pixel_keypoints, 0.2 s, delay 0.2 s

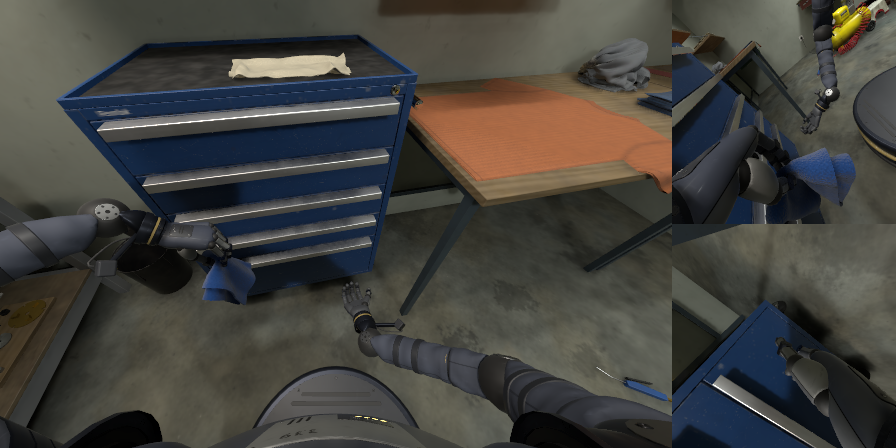R 69 198 803, -19 -90 40, -6 41 91, 0, tips 64 96 80, 23 81 105, 4 85 111, -13 78 106, -29 59 96. L -293 94 557, 15 63 77, -96 26 -3, 8, tips 16 -36 124, 22 -59 126, 4 -59 125, -13 -52 122, -28 -53 109. Base. Head 0 49. Camera 1118, 0 -66 -75

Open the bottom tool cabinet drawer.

R525628507t500500500i500500500m500500501r500500500l500502504 L351512500378556500387554500t501479492i499513495m500507497r500500500l500500500 B500500500 E500500
